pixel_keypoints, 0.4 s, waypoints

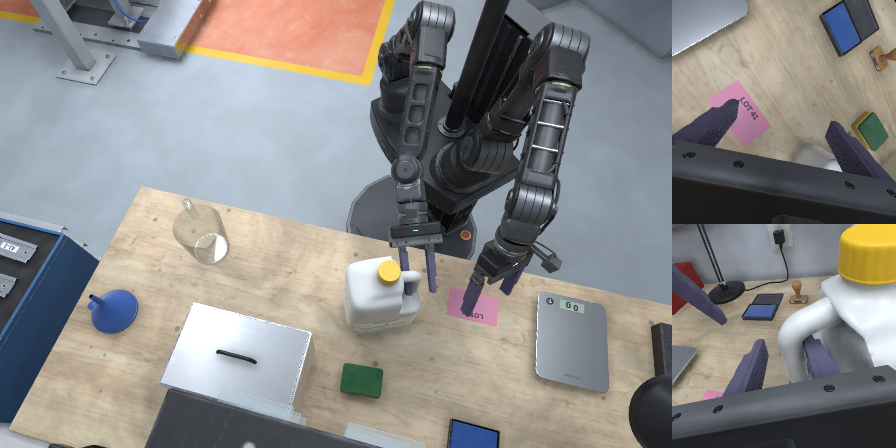R 187 143 953, 10 99 -2, -99 10 -6, 43. L 329 162 933, -6 75 65, -85 30 -42, 110. Camera 1983, 0 -46 -89

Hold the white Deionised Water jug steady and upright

R577515504595593505571598505 L666552500627626500669593500
